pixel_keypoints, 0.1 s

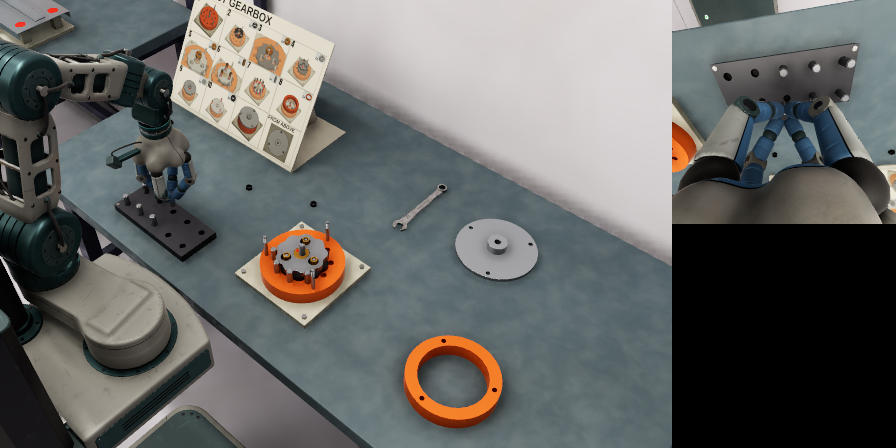R -338 -67 1486, 0 69 72, 8 -72 69, 7, tips 0 -13 157, 13 0 157, 0 13 157, -13 0 158. Base. Camera 1966, 0 -69 -72

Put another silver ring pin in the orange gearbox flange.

R336380483345454485347443482t500507497i488500494m500488494r512500494 B500500500
